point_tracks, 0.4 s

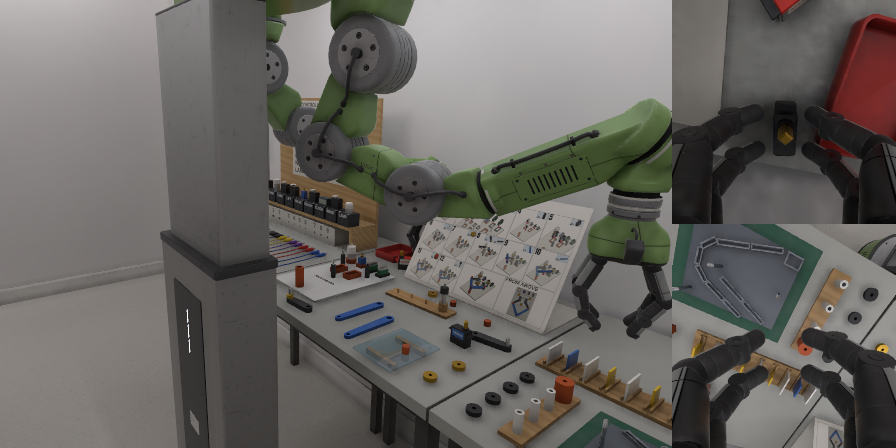R 388 134 643, -2 97 25, -90 -12 42, 30, tips 18 -23 146, 18 23 147, -18 23 147, -18 -23 147. L 284 83 1457, -2 97 25, -76 -18 63, 33, tips 18 24 147, 18 -25 147, -18 -25 146, -18 25 147. Base. Camera 480, 2 -97 -25
0: (626.9, 236.1, 0.613)
1: (632.6, 322.1, 0.633)
2: (591.7, 314.6, 0.654)
3: (0.018, -0.023, 0.146)
4: (0.018, 0.023, 0.147)
5: (-0.018, 0.023, 0.147)
6: (-0.018, -0.023, 0.147)
10: (427.2, 212.5, 1.427)
11: (417.2, 247.5, 1.474)
12: (431.9, 251.1, 1.440)
13: (0.018, 0.024, 0.147)
14: (0.018, -0.025, 0.147)
15: (-0.018, -0.025, 0.146)
16: (-0.018, 0.025, 0.147)
base: (0.000, 0.000, 0.000)

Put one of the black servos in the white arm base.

0: (626.8, 236.0, 0.613)
1: (632.5, 322.1, 0.633)
2: (591.5, 314.6, 0.654)
10: (426.9, 212.6, 1.427)
11: (418.2, 247.9, 1.471)
12: (430.5, 250.9, 1.444)
13: (0.018, 0.018, 0.147)
14: (0.018, -0.020, 0.147)
15: (-0.018, -0.020, 0.146)
16: (-0.018, 0.019, 0.147)
